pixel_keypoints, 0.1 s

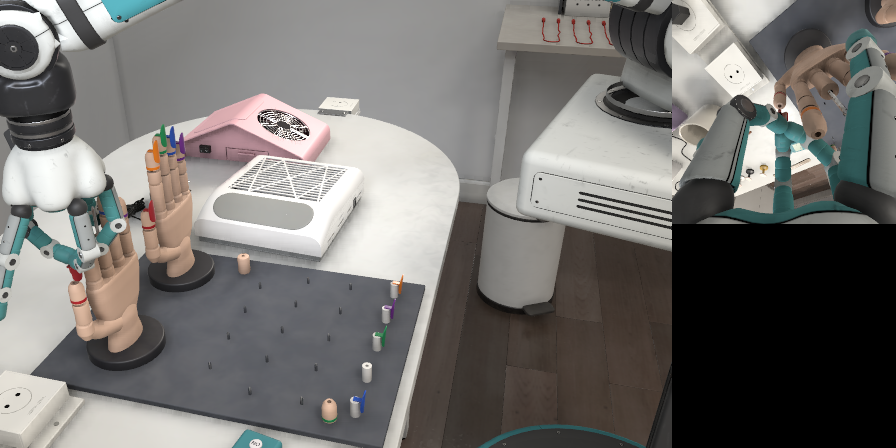R -286 43 763, 2 86 52, 98 10 -20, 0, tips 0 -7 132, 92 -30 144, 5 5 133, -5 5 133, -97 -32 142. Camera 598, -1 -87 -50

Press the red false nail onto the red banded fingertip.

R217411499234556499250559499t500503498i500500500m497498498r504497497l500500500
